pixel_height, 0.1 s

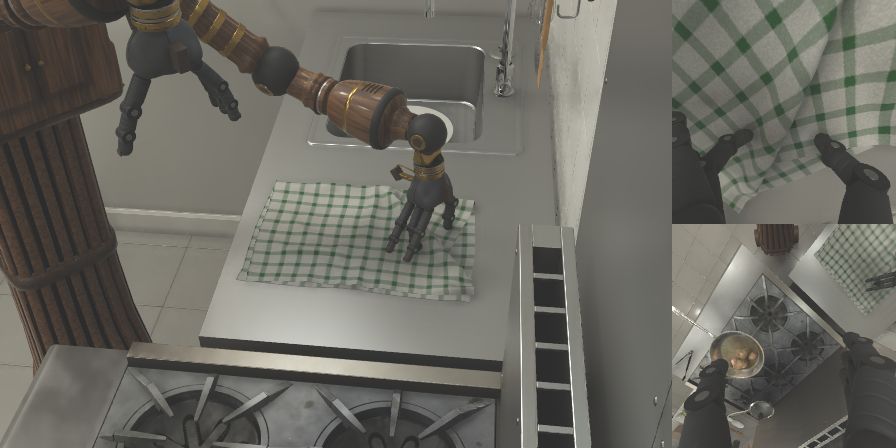R -237 642 984, 0 100 0, 80 0 60, 126, tips 0 -75 145, 23 74 147, 0 74 147, -23 74 147. L 146 1193 1386, 7 99 -8, 73 0 68, 70, tips 0 44 145, 23 -102 129, 0 -43 146, -23 -100 132. Camera 1225, -3 64 77, 100 4 0

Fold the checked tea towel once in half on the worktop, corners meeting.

R176122583500500500500 L433232029500500500541t500525499i500499500m500474500r500496496
